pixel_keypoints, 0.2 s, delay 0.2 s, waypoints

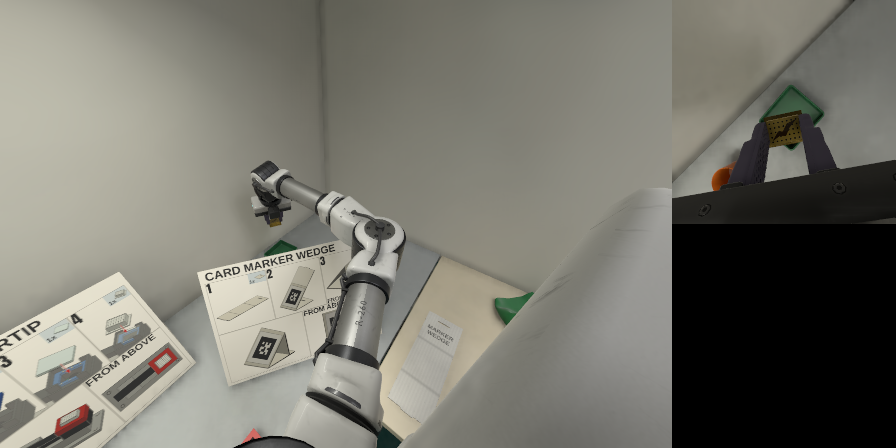R -212 -17 823, -14 48 86, 93 -23 28, 31. Base. Head -36 39. Camera 688, 0 -78 -63

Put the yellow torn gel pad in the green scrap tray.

R435464513432496513444492510 B500500500 E503500
